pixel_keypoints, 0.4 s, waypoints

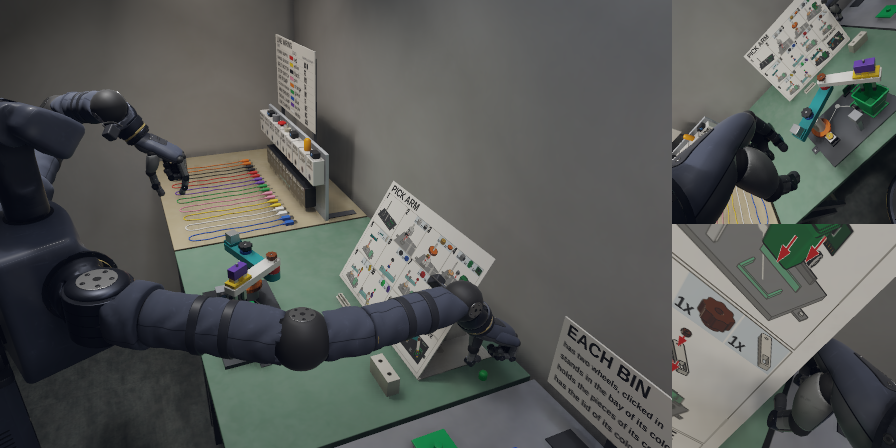R 310 282 1056, -1 88 47, 90 -19 39, 19, tips 17 23 106, 17 70 107, 6 44 74, -10 40 66, -21 39 60. L -382 -79 1187, -1 89 46, -98 8 -16, 17, tips 16 -24 124, 15 -70 126, 6 -43 74, -10 -40 66, -22 -39 59. Base. Camera 788, 1 -88 -47

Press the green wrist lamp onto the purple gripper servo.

R656651514642722513653715511t500500501i500500500m499500500r500500500l500500500 L328374500330449501342447500t500500500i499500500m500500500r500500500l500500500 B500500500
